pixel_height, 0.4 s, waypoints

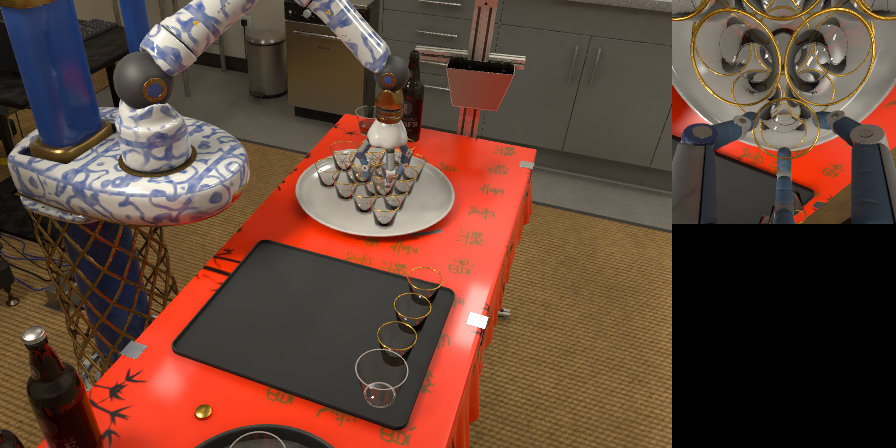R 121 744 1230, 0 100 0, 92 0 -38, 57, tips 0 -40 147, 37 23 146, -23 14 145. Base. Camera 865, 1 58 81, 100 -1 0

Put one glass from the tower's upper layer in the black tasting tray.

R384169139500500500485t500509498i489491498m507496497 B500500500
